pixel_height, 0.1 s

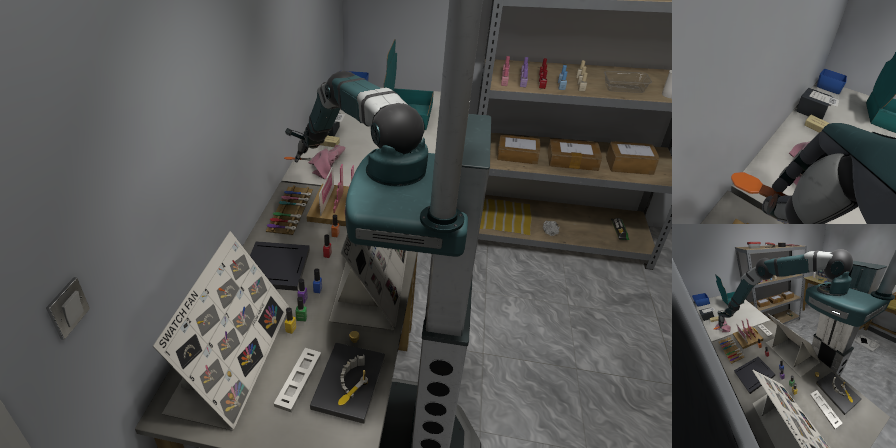R -168 1042 1802, -44 89 8, 19 1 98, 0, tips 16 37 124, 16 57 125, 7 45 63. Base. Camera 1193, -2 60 80, 100 3 0

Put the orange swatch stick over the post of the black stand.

R297156162501496498500t501511496i502490496m500500500 B500500500
